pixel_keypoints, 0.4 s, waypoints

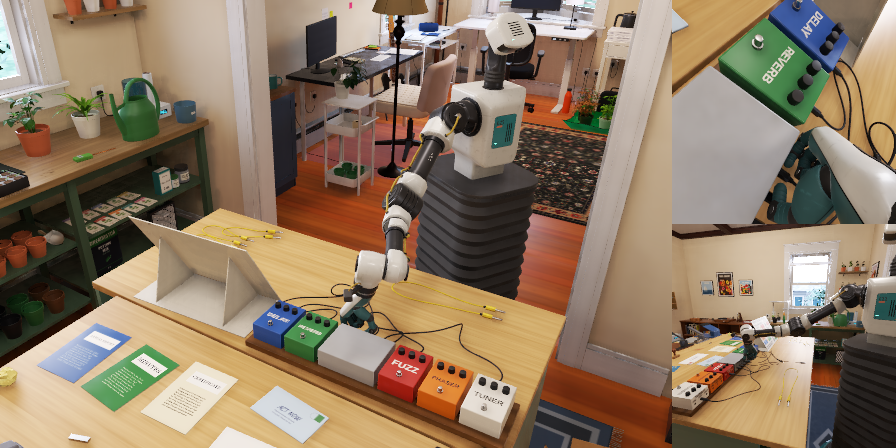R 75 306 1564, 39 89 22, -75 17 63, 12, tips 18 27 107, 17 65 108, 7 44 70, -10 41 63, -22 40 57. Base. Camera 1051, 0 -88 -48

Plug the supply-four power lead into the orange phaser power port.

R510605499530661502523662498t499500500i500501500m500500504r500499503l501499502 B500500500
